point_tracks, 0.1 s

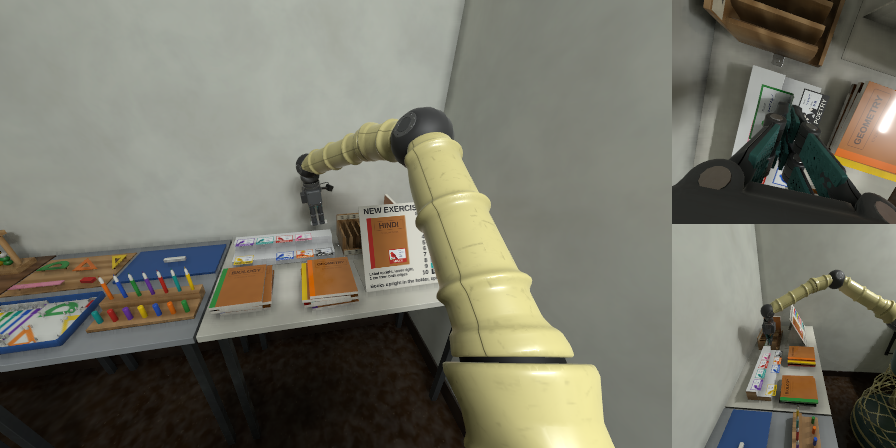R -74 -15 982, 12 85 52, 18 49 -85, 0. Base. Head -29 28. Camera 607, 0 -88 -47
0: (312.2, 192.8, 0.920)
1: (316.8, 218.2, 0.991)
2: (317.4, 220.6, 0.974)
base: (0.000, 0.000, 0.000)
head: (-0.505, 0.490)

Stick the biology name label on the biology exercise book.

0: (303.1, 193.0, 0.879)
1: (307.8, 219.6, 0.950)
2: (308.4, 222.1, 0.933)
